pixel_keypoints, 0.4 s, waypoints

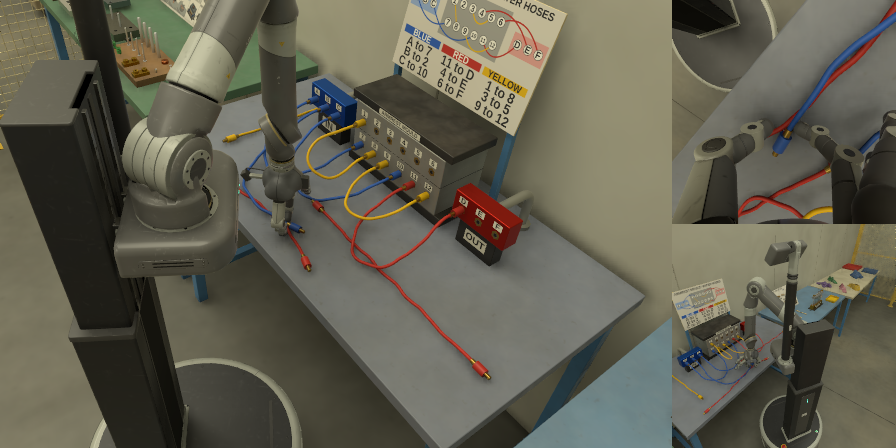R -131 -6 1491, -2 75 66, 19 -64 74, 27, tips 0 -27 176, 30 124 157, 0 24 177, -30 124 157. Base. Camera 1026, 5 -74 -67

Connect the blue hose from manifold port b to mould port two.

R446441501445507499451486503t500500500m500501500r500500499 B500500500
